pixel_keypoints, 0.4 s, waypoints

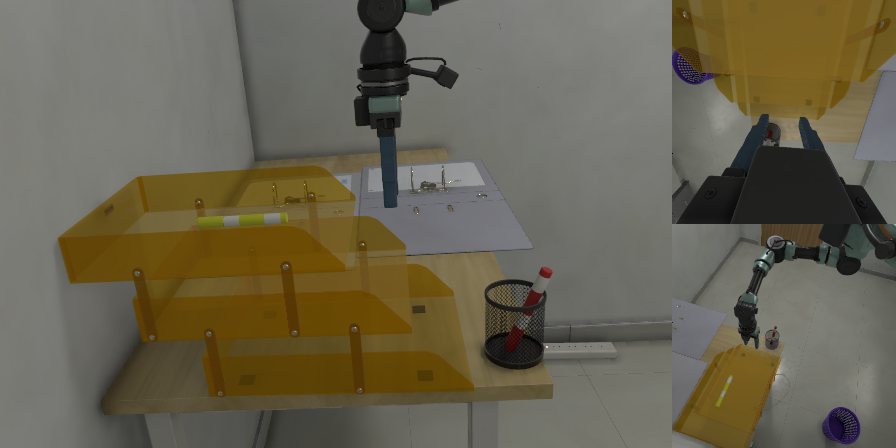R 77 -44 830, 9 94 34, 12 -35 93, 44. Camera 506, -9 -93 -37

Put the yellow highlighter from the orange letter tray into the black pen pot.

R500317537466441539470422536
